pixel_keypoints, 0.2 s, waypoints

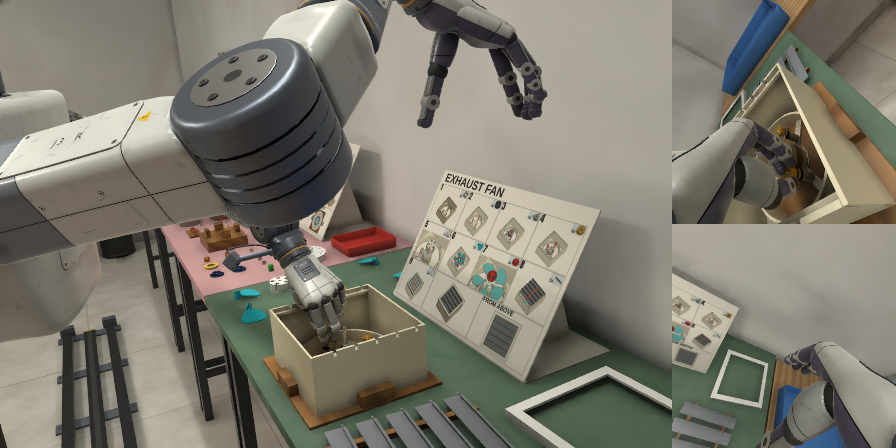R 160 -129 668, 8 95 29, 98 -13 14, 96, tips 15 -12 123, 21 106 124, 4 106 125, -13 107 122, -28 104 102. L -19 194 1020, 30 89 34, -46 -18 87, 8, tips 16 -33 125, 23 -57 126, 6 -56 124, -10 -41 58, -21 -41 52. Base. Camera 1346, -8 -95 -29

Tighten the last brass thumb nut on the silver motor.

R635167500589340501683325501t500500500 L470572505488659498490667504t501483494i498509497m500504499r500500500l500500499 B500500500
